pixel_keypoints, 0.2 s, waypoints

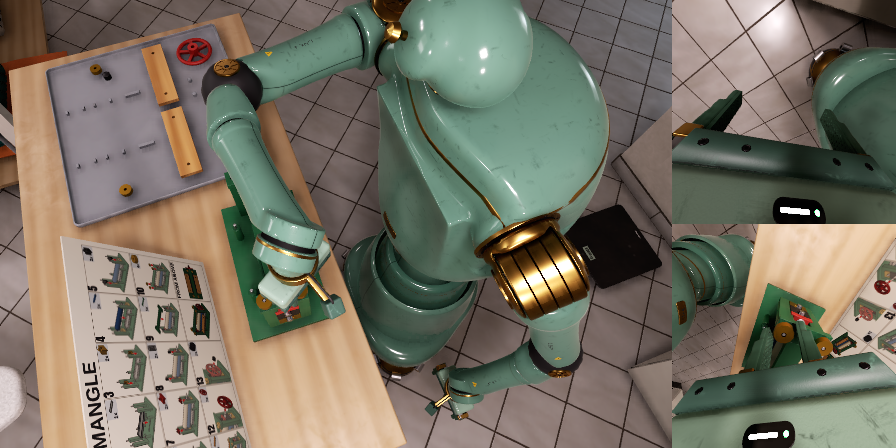R -60 107 753, -1 42 91, -58 74 -34, 33. L 303 467 1264, -1 42 91, -35 -85 39, 110. Base. Camera 1765, 1 -42 -91

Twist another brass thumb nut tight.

R459559500466573502461619497 L619744500 B500500500
